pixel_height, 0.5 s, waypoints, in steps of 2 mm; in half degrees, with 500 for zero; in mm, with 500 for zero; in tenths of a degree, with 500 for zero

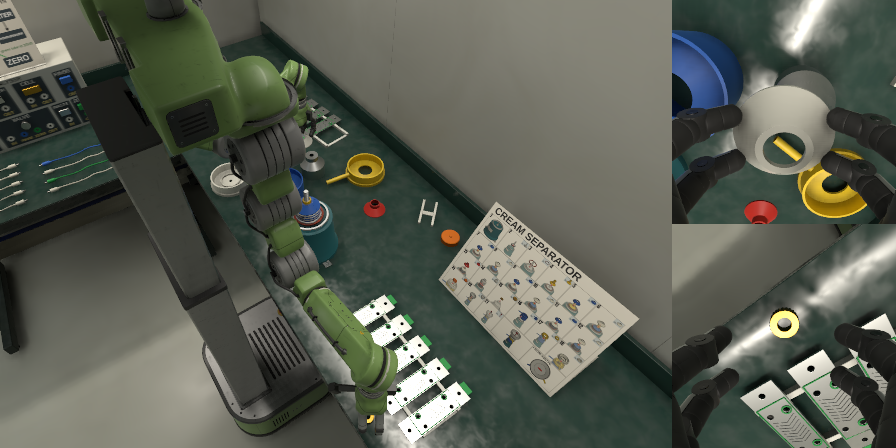R 54 1052 317, 0 100 0, 1 0 100, 74, tips 19 -45 146, 18 45 146, -18 45 146, -18 -45 147. L -142 973 1190, 0 100 0, 46 -1 89, 56, tips 18 36 136, 18 -36 137, -18 -36 136, -18 36 137. Base. Camera 1919, -2 77 64, 100 2 0

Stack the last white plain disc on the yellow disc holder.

R368406433500500500501t500500500i500501500m500501500r500499500 L319152513499527500485t500495498i500509498m500509498r500492498 B500500500
